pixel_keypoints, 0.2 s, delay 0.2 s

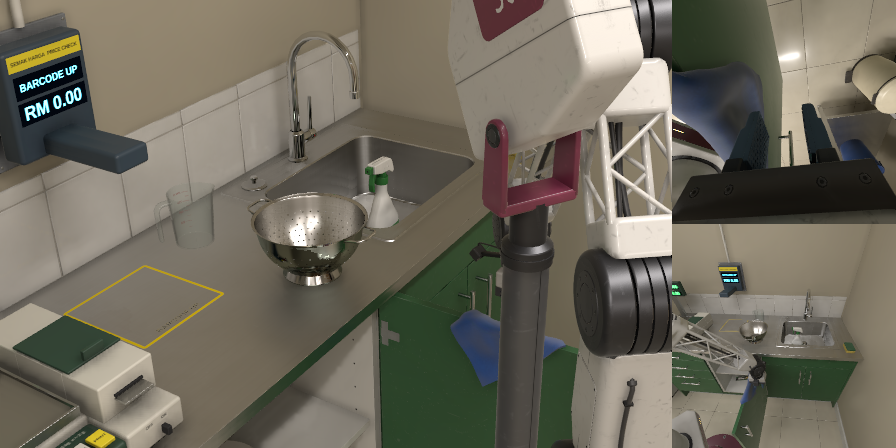R 359 170 1875, 5 89 46, 57 -40 72, 38. Camera 1909, -4 -89 -46

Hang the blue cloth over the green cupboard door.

R699509491688601487703576494
